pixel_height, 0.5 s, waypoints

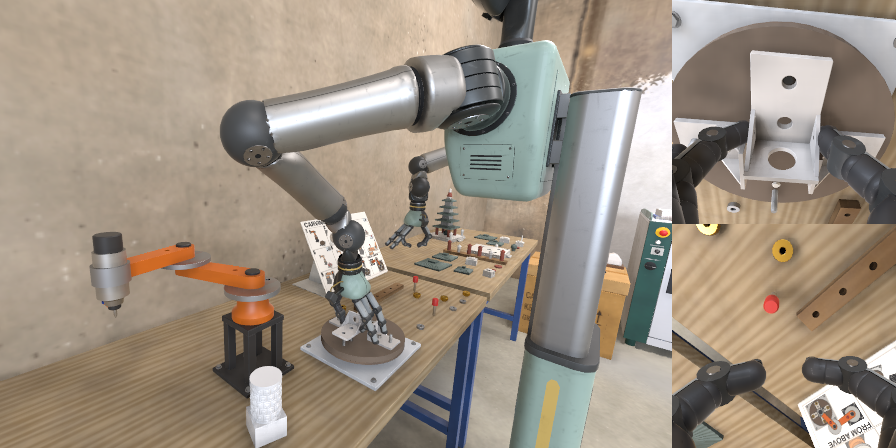R 315 315 1200, 0 100 0, -98 0 -20, 22, tips 0 -21 129, 23 101 130, 0 19 131, -23 102 129. L 57 400 749, 9 99 11, -78 0 62, 41, tips 0 30 144, 23 -81 144, 0 -29 146, -23 -78 145. Base. Camera 496, 1 19 98, 100 -4 0

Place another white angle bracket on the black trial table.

R413246181500500500501t500500500i500502499m500501500r500499500 L351326083500500500486t500474491i500500500m500538484r500500500 B500500500
